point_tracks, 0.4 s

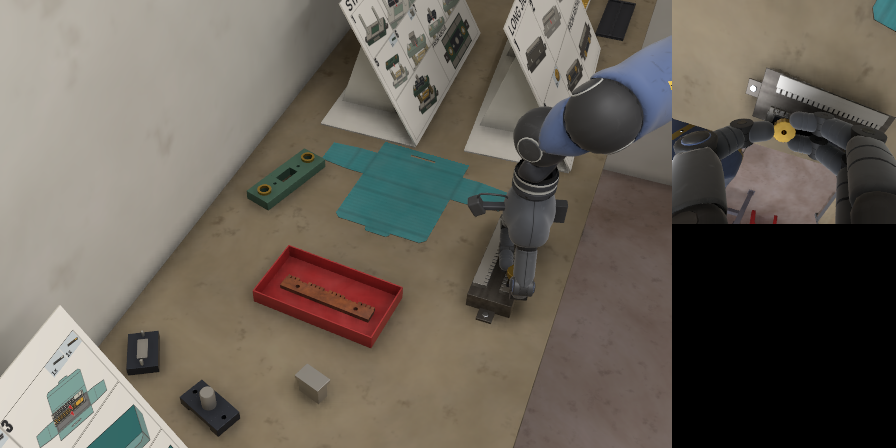R 269 79 1275, 1 72 69, 12 -69 72, 15, tips 0 -22 158, 15 16 159, -15 15 160. Base. Camera 987, -1 -72 -69
0: (526.6, 217.1, 1.192)
1: (515.3, 284.3, 1.263)
2: (514.5, 267.0, 1.288)
3: (0.000, -0.022, 0.158)
4: (0.015, 0.016, 0.159)
5: (-0.015, 0.015, 0.160)
base: (0.000, 0.000, 0.000)

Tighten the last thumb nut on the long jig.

0: (526.7, 217.1, 1.193)
1: (511.8, 279.7, 1.270)
2: (517.9, 271.4, 1.282)
3: (0.000, -0.012, 0.154)
4: (0.015, 0.008, 0.156)
5: (-0.015, 0.007, 0.156)
